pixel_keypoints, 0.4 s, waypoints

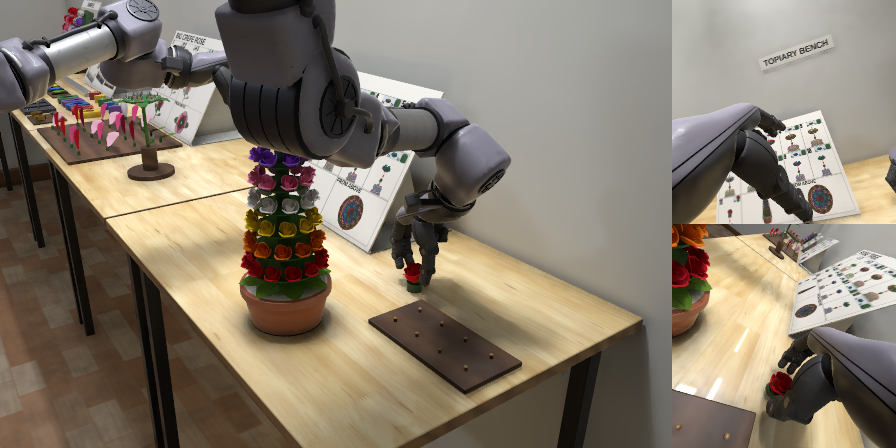R 119 67 938, -1 92 38, -38 -36 85, 46, tips 15 16 124, 23 78 126, 5 77 125, -11 40 66, -27 38 59. L -110 -195 999, 66 66 36, -57 75 -33, 96, tips 15 12 123, 26 -105 124, 5 -106 125, -16 -106 122, -40 -102 103. Base. Camera 468, 0 -92 -39

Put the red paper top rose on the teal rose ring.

R579470508587594508566565507t500500500i500500500m500500500r500500500l500499500 L378236500t500500500i500500500m500500500 B500501500
